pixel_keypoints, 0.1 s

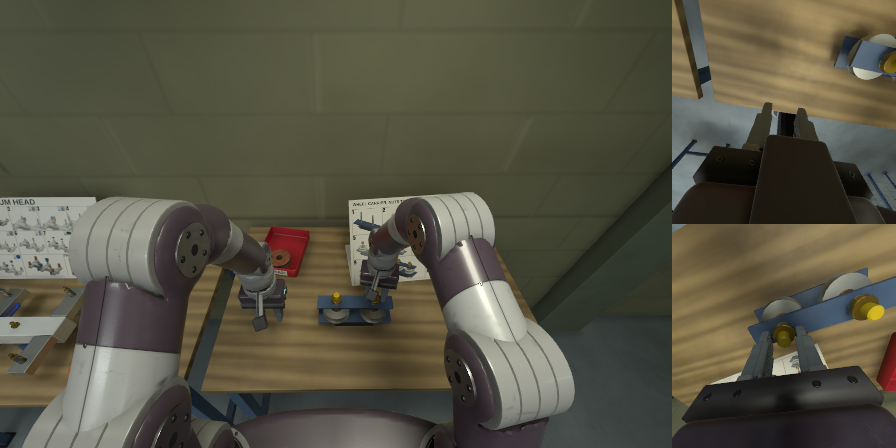R 111 199 788, 0 71 70, -99 -11 11, 34. L -161 225 689, 0 71 70, 100 0 0, 34. Base. Camera 835, 0 -72 -70

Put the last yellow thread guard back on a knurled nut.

R543562490548602492529598492 L425594500 B500500500
